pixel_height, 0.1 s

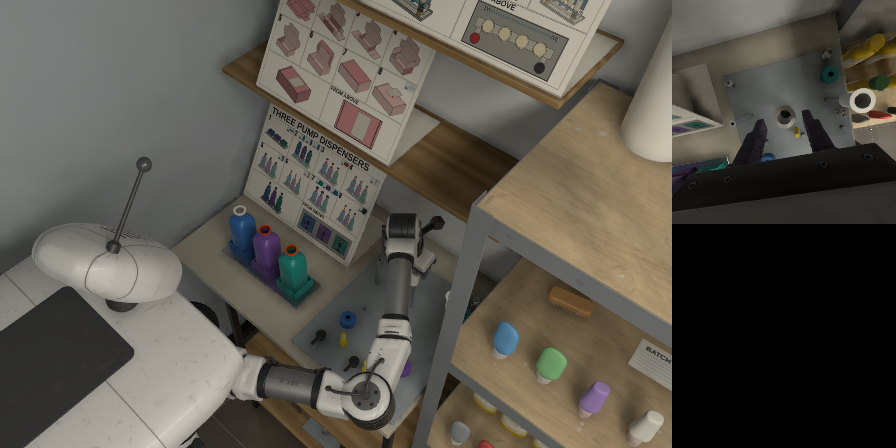R 181 1232 865, 21 95 23, 74 0 -67, 50. Base. Camera 1423, 0 78 63, 100 1 0

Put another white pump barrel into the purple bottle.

R414269179500500500500
